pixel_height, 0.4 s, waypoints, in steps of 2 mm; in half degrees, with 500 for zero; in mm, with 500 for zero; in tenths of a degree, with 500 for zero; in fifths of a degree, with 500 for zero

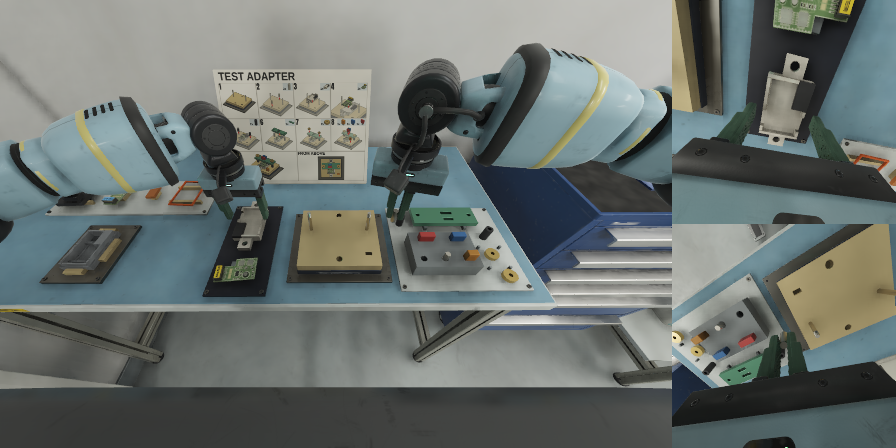R 118 322 302, 0 100 -1, -97 0 25, 11. L -212 393 363, 0 100 0, -100 0 0, 75. Base. Head 0 50. Camera 1306, 0 77 64, 100 0 0

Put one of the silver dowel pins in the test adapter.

R342185494500500500490 L246212457500500500500 B500500500 E500499
